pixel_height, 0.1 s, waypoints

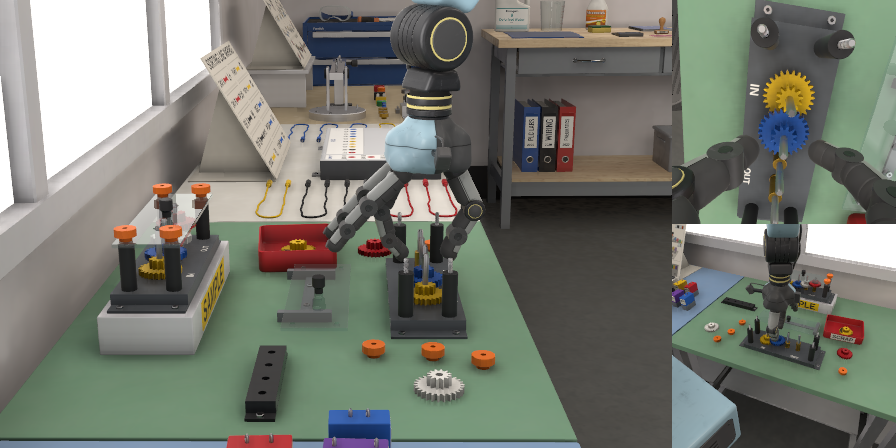R 116 377 1239, -2 100 0, -100 -2 -6, 42, tips 0 -34 176, 30 124 157, 0 32 178, -30 124 157. Base. Camera 462, 0 27 96, 100 1 0

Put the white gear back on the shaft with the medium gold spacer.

R425222122500500500501t500499500i500500500m500500500r500500500 B500500500
